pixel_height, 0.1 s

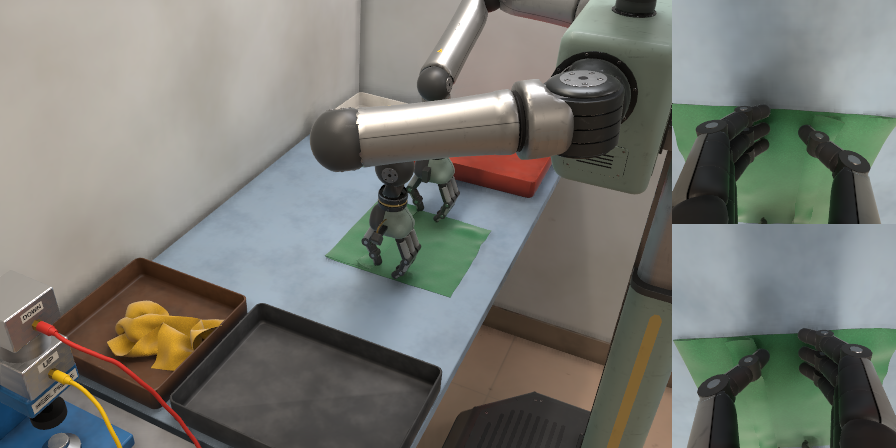R 225 904 1392, 1 100 0, 88 0 -47, 33, tips 0 -26 145, 23 25 147, 0 24 147, -23 25 147. L 113 906 1182, 0 100 0, -88 0 48, 32, tips 0 26 145, 23 -24 147, 0 -24 147, -23 -24 147. Base. Camera 933, 0 56 83, 100 0 0

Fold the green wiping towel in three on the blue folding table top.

R430209024500500500501t500500500i500500500m500500500r500500500 L388263022500500500499t500500500i500500500m500500500r500500500 B500500500
